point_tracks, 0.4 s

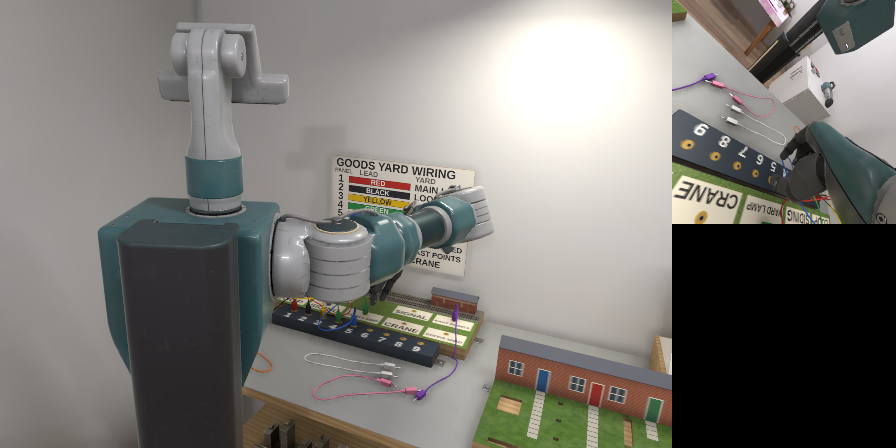R 104 183 1268, -26 89 38, -61 16 -78, 13, tips 15 27 125, 15 67 125, 7 43 74, -9 40 66, -21 39 60. Camera 675, 2 -95 -30
0: (392.0, 255.2, 1.222)
1: (381.0, 295.6, 1.281)
2: (373.7, 299.3, 1.255)
3: (0.015, 0.027, 0.125)
4: (0.015, 0.067, 0.125)
5: (0.007, 0.043, 0.074)
6: (-0.009, 0.040, 0.066)
7: (-0.021, 0.039, 0.060)

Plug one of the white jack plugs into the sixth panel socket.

0: (371.9, 255.4, 1.208)
1: (378.8, 301.8, 1.245)
2: (372.9, 306.6, 1.216)
3: (0.016, 0.027, 0.125)
5: (0.006, 0.043, 0.074)
6: (-0.010, 0.040, 0.066)
